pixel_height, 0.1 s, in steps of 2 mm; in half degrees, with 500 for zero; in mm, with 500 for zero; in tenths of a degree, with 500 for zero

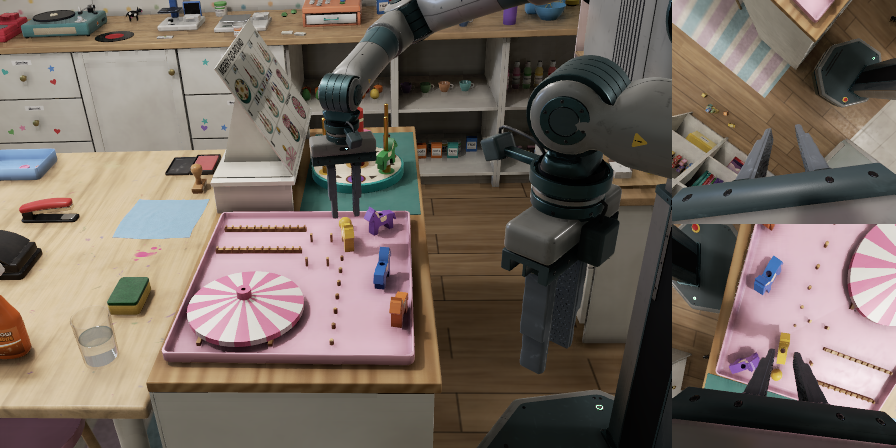R -16 715 1280, 0 100 0, -99 0 -13, 34. L 193 476 550, 0 100 0, 71 0 71, 42. Base. Camera 1570, -3 50 86, 100 5 0

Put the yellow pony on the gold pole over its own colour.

R346216419500501500500 L546344547 B500500500
